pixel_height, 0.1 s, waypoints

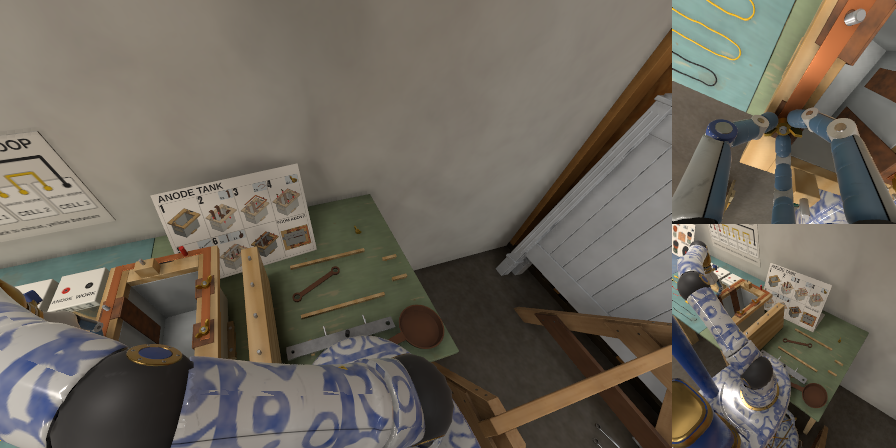R -462 549 156, 0 100 0, 97 0 26, 17, tips 0 -16 146, 15 4 145, -16 8 146. Base. Camera 773, 0 74 67, 100 0 0

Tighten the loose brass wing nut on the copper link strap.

R089357224500416500529t500481500i511510501m490507501
